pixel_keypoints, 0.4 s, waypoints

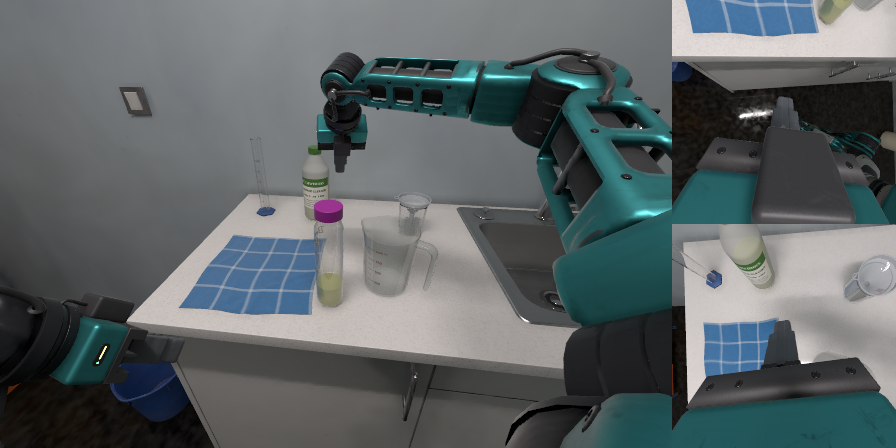R 9 -136 620, -2 46 89, 100 -2 3, 0. L -216 162 349, 34 44 83, 91 5 -41, 0. Camera 440, 0 -86 -51

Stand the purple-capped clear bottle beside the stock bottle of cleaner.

R497352286481424324511424327 L222673498338688498328682498
